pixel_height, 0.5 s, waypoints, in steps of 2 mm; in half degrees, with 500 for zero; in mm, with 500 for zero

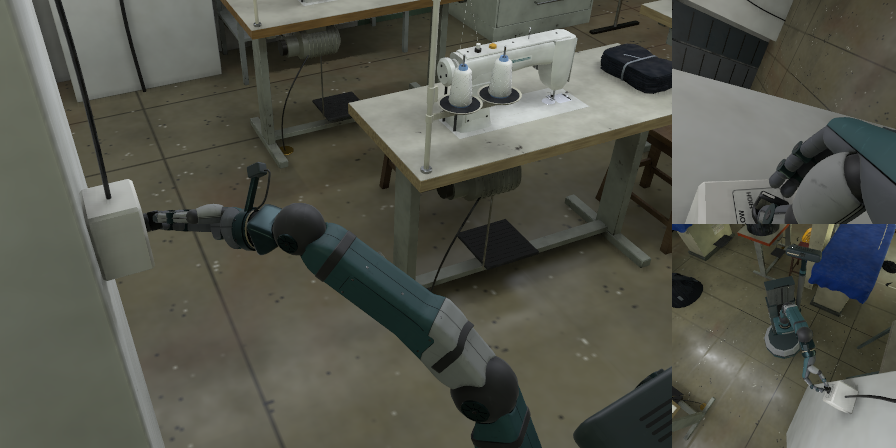R -288 655 873, -99 -11 -6, -12 63 76, 18, tips 15 29 124, 21 62 125, 5 63 126. Camera 1955, -2 61 79, 100 3 0

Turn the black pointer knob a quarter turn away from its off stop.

R199214646500508500527t500486500i500516500m500514500
